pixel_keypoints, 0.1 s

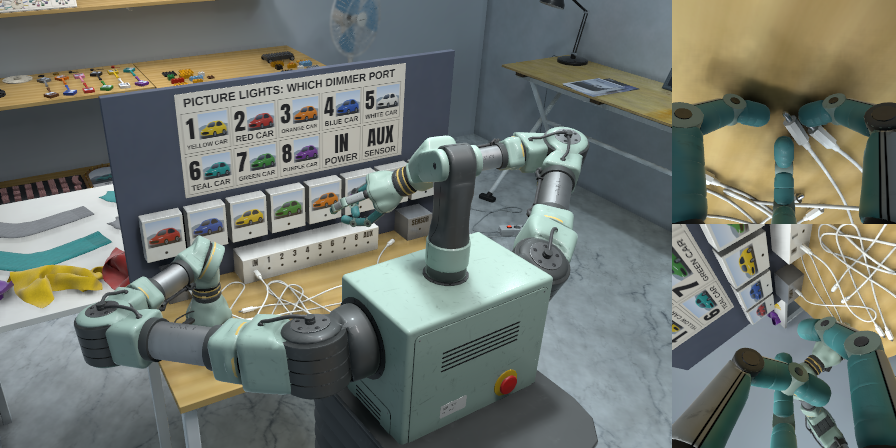R 13 -32 1481, -80 35 49, 0 82 -58, 33, tips 0 28 102, 20 11 147, -20 11 147. L -265 278 1444, 0 88 47, -99 -5 9, 28, tips 0 22 133, 19 -11 133, -19 -11 132. Base. Camera 924, 0 -88 -47

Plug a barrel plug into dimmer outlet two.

R550447500505461501505494499t500500500i500500500m500500500 L373620505365687505390689505t500500500i500500500m500501500
